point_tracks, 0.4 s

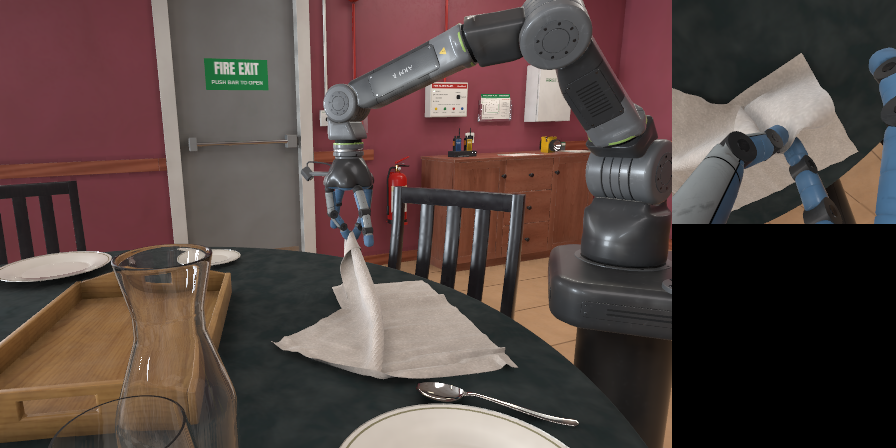R 29 15 953, 2 98 20, 93 -10 35, 0, tips 0 -6 148, 89 0 145, 0 9 151, -90 0 145. Camera 347, -2 -98 -21
0: (348.0, 171.1, 0.929)
1: (344.6, 230.8, 0.949)
2: (353.7, 229.8, 0.956)
3: (0.000, -0.006, 0.148)
4: (0.089, 0.000, 0.145)
5: (0.000, 0.009, 0.151)
6: (-0.090, 0.000, 0.145)

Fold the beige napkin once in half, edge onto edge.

0: (318.9, 179.3, 0.929)
1: (316.1, 238.8, 0.950)
2: (325.4, 237.7, 0.957)
3: (0.000, 0.025, 0.125)
4: (0.090, 0.000, 0.145)
5: (0.000, -0.036, 0.112)
